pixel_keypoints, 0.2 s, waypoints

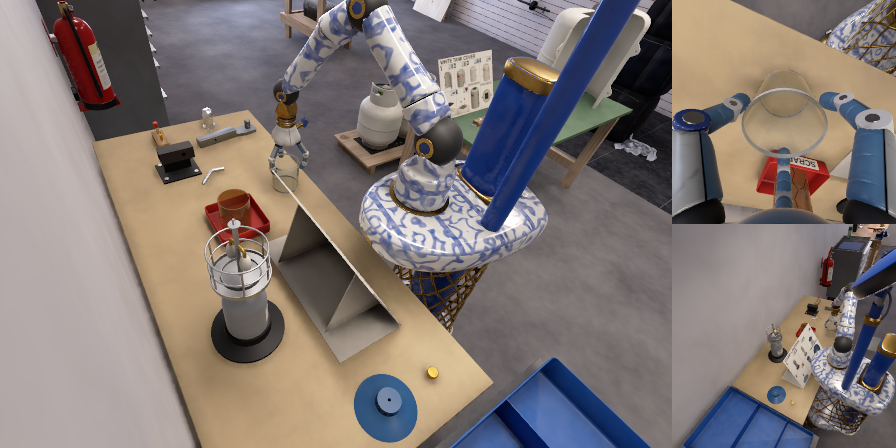R -168 -205 1224, -10 69 72, 40 69 -61, 90, tips 0 -51 147, 46 26 147, -49 28 147. Base. Camera 839, 10 -70 -71

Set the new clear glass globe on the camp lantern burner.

R449361500445397496454419504t500514498i481490497m519489498 B500500500
